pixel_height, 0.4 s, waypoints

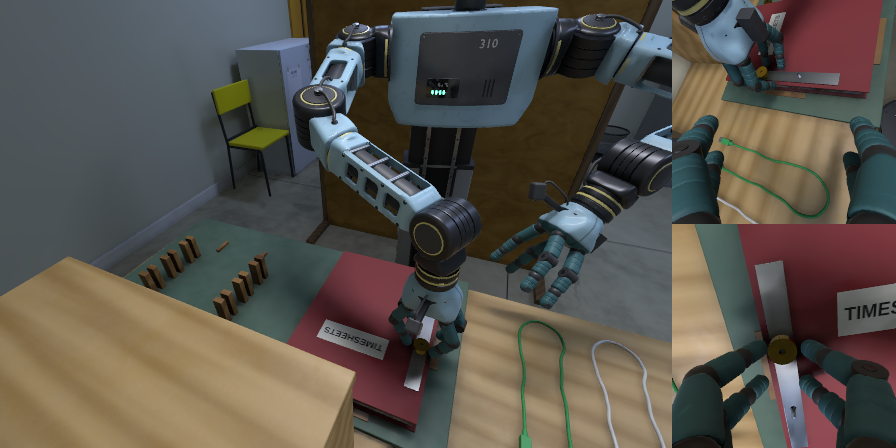R 127 465 330, 0 100 -1, -85 0 53, 29, tips 18 -22 131, 19 23 131, -19 22 131, -19 -23 131. L 283 380 380, -64 73 -21, 12 37 92, 112, tips 18 66 131, 19 -66 131, -19 -67 131, -19 66 131. Base. Camera 519, -3 57 82, 100 5 0

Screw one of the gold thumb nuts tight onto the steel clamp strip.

R412335054501377500501t500500500i500500500m500500500r500500500 L519274140500500500500t500500500i500500500m500500500r500500500 B500500500
